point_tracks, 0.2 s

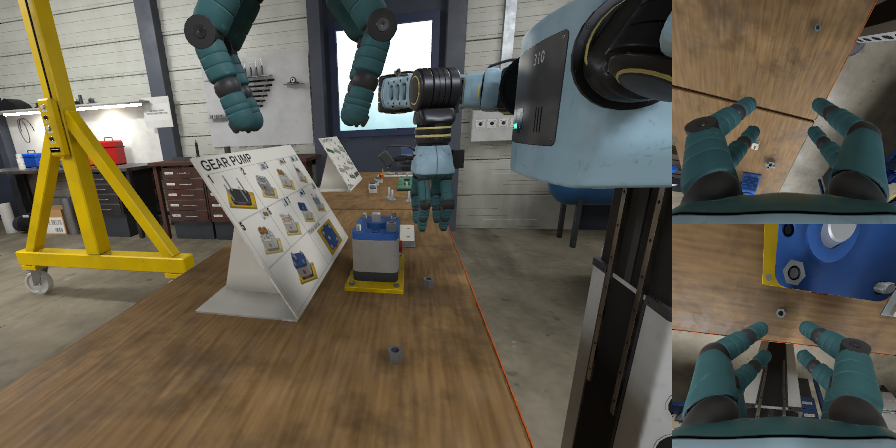R 171 -8 595, 5 96 27, 7 -28 96, 31, tips 18 -24 131, 19 24 131, -19 23 131, -19 -23 131. L -25 -79 223, 5 96 27, 100 -6 4, 57, tips 18 37 131, 19 -36 131, -19 -37 131, -19 37 131. Base. Camera 294, -5 -96 -27
0: (431.1, 151.4, 0.562)
1: (431.8, 222.4, 0.570)
2: (425.9, 214.9, 0.619)
3: (0.018, -0.024, 0.131)
4: (0.019, 0.024, 0.131)
5: (-0.019, 0.023, 0.131)
6: (-0.019, -0.023, 0.131)
10: (283.1, -109.2, 0.191)
11: (355.0, 104.6, 0.225)
12: (242.5, 109.9, 0.222)
13: (0.018, 0.037, 0.131)
14: (0.019, -0.036, 0.131)
15: (-0.019, -0.037, 0.131)
16: (-0.019, 0.037, 0.131)
base: (0.000, 0.000, 0.000)

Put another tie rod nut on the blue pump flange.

0: (436.9, 160.9, 0.568)
1: (442.4, 230.6, 0.577)
2: (427.3, 223.3, 0.625)
6: (-0.019, -0.024, 0.131)
10: (283.5, -108.7, 0.191)
11: (356.0, 105.0, 0.225)
12: (241.9, 110.4, 0.222)
14: (0.019, -0.037, 0.131)
